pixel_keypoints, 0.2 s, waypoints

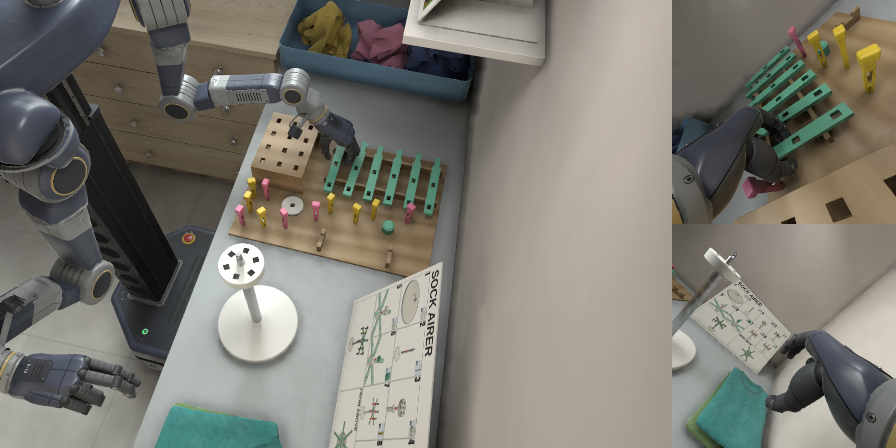R -357 267 815, 54 57 62, 84 -28 -46, 70, tips 15 4 125, 24 89 126, 6 89 125, -10 40 66, -21 39 60. L 4 -177 1359, -3 51 86, -97 -22 10, 34, tips 15 -23 125, 23 -71 126, 6 -72 126, -10 -40 66, -21 -39 60. Base. Camera 1893, 3 -51 -86

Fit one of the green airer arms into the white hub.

R211702500259752501297741499t500500500i500500500m500500500r500500500l500500500 L502354500492396499508402500t500497500i500503500m500503500r500500500l500500500 B500500500
